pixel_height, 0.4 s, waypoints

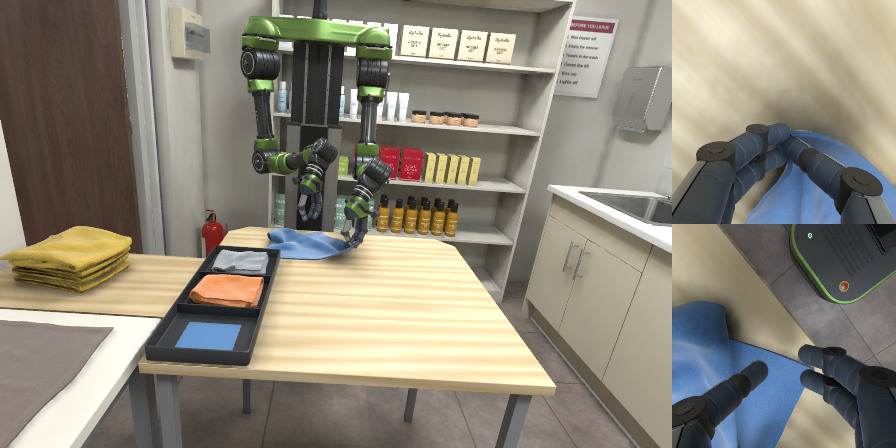R -63 465 1355, 0 100 0, 55 0 83, 25, tips 0 -22 146, 12 20 147, -12 20 146. L 89 481 1171, -3 100 -1, -74 -4 -68, 0, tips 0 6 145, 12 -4 147, -12 -4 146. Base. Camera 534, 3 34 94, 100 -8 0

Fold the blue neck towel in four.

R323225037499529500501t500500500i500501500m500500500 L352241053495500515500t500477486i500520489m500519490 B500500500
